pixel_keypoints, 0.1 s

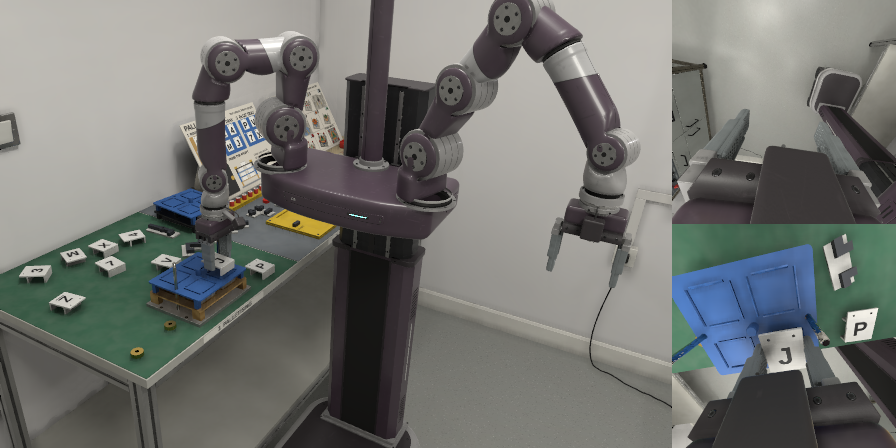R -300 91 1445, -4 90 43, 49 -36 80, 52. L 438 83 1017, -4 90 43, -88 -24 42, 94. Base. Camera 817, 4 -90 -43

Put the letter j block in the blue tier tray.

R379489501373561504390545498 L759476500 B500500500
